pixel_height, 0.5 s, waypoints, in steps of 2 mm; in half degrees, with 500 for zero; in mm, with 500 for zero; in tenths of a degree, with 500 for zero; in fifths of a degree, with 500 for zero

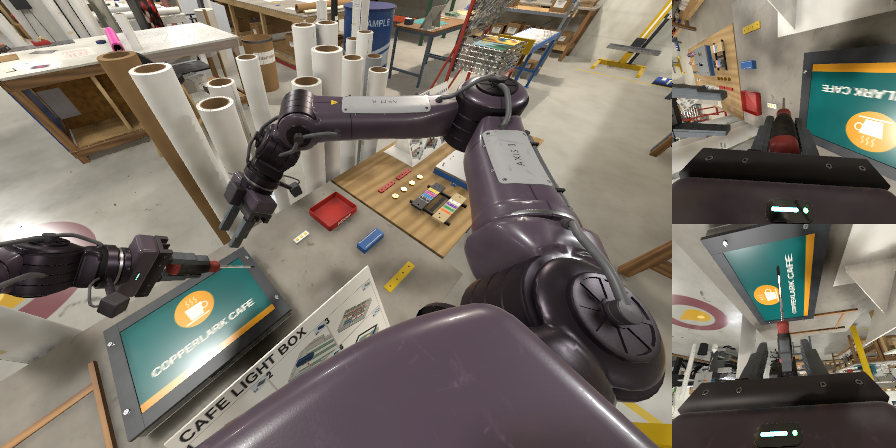R -224 383 289, -56 71 -42, 61 0 -80, 47. L -296 432 235, 52 75 40, -59 66 -46, 29. Base. Head -32 50. Camera 1584, 0 77 64, 100 0 0

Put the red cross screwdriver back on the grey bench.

R211264567500500500500 L197266576500500500471 B500500500
